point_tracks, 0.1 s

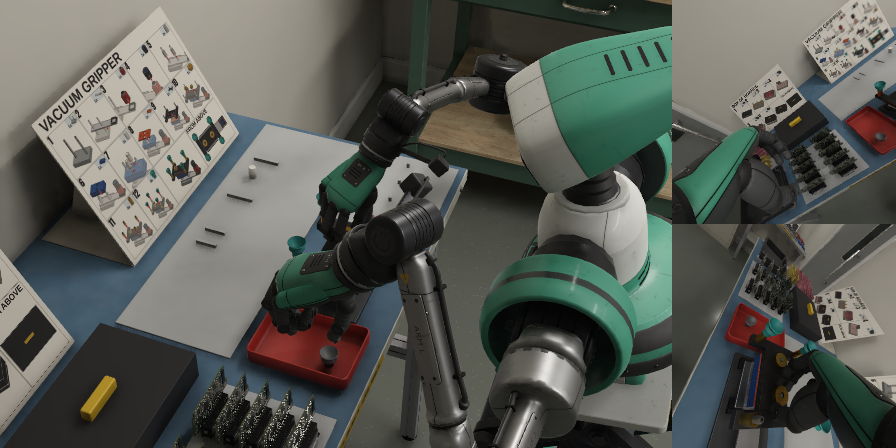R 18 12 1583, -12 66 75, -70 47 -53, 22, tips 15 28 124, 24 65 125, 7 66 125, -10 40 66, -22 39 59. L -26 117 1102, 0 75 66, 93 25 -27, 34, tips 15 -23 124, 24 -71 125, 7 -71 125, -10 -40 66, -21 -39 60. Base. Camera 1169, 0 -75 -66
0: (355.6, 180.0, 1.493)
1: (354.7, 224.1, 1.594)
2: (336.9, 236.3, 1.572)
3: (0.015, 0.028, 0.124)
4: (0.024, 0.065, 0.125)
5: (0.007, 0.066, 0.125)
6: (-0.010, 0.040, 0.066)
7: (-0.022, 0.039, 0.059)
10: (311.5, 248.8, 1.023)
11: (334.5, 331.5, 1.095)
12: (291.3, 318.7, 1.110)
13: (0.015, -0.023, 0.124)
14: (0.024, -0.071, 0.125)
15: (0.007, -0.071, 0.125)
16: (-0.010, -0.040, 0.066)
17: (-0.021, -0.039, 0.060)
base: (0.000, 0.000, 0.000)

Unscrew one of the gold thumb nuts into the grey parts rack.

0: (358.1, 177.3, 1.499)
1: (348.4, 225.3, 1.592)
2: (342.7, 234.6, 1.575)
3: (0.017, 0.044, 0.120)
4: (0.023, 0.058, 0.123)
5: (0.005, 0.059, 0.123)
6: (-0.010, 0.040, 0.063)
7: (-0.021, 0.040, 0.057)
10: (311.3, 248.6, 1.023)
11: (334.2, 331.4, 1.095)
12: (291.2, 318.6, 1.110)
13: (0.015, -0.022, 0.124)
14: (0.024, -0.071, 0.126)
16: (-0.011, -0.040, 0.066)
